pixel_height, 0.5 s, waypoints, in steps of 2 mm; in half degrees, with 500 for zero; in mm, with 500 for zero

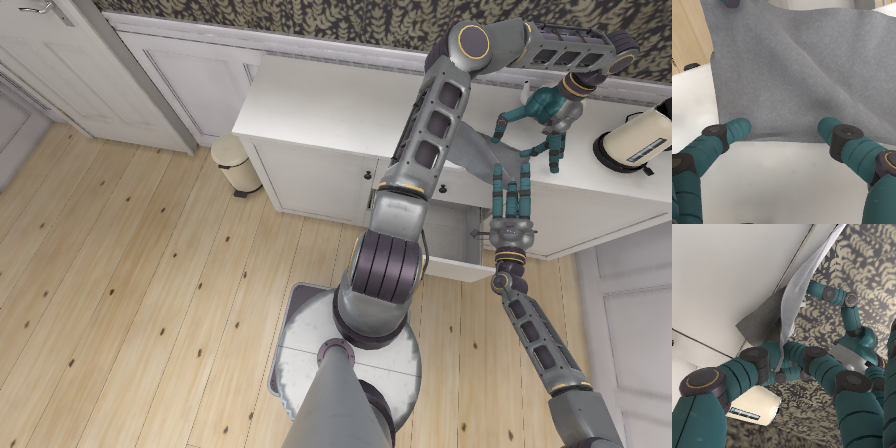R 625 849 467, 27 -1 96, -52 -85 14, 0, tips 0 -16 232, 37 139 226, 0 10 236, -37 125 232. L 648 820 641, -13 99 -3, -87 -10 48, 85, tips 0 58 232, 37 -161 210, 0 -55 235, -37 -164 206. Camera 1733, 0 93 37, 100 0 0

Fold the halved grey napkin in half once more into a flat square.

R512189442t500522490i500503497m500463480r500500500 L511144451500500500499t500500500i500496496m500500500r500500501
